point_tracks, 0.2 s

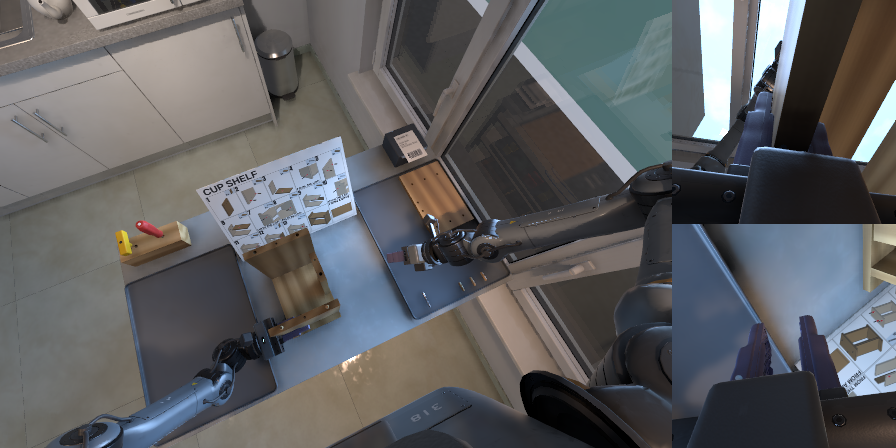R 177 99 860, -55 20 81, -82 3 -57, 26. L -90 269 787, 92 -39 12, -40 -86 30, 20. Base. Camera 957, 0 -33 -94
0: (427.0, 251.5, 0.763)
1: (399.8, 255.6, 0.873)
2: (388.9, 257.0, 0.847)
10: (260.5, 340.8, 0.773)
11: (299.4, 314.7, 0.793)
12: (304.9, 329.0, 0.781)
base: (0.000, 0.000, 0.000)

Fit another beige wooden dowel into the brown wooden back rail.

0: (434.0, 261.2, 0.782)
1: (405.6, 258.4, 0.894)
2: (395.3, 261.0, 0.867)
10: (260.3, 340.7, 0.771)
11: (300.7, 318.1, 0.789)
12: (303.4, 325.2, 0.783)
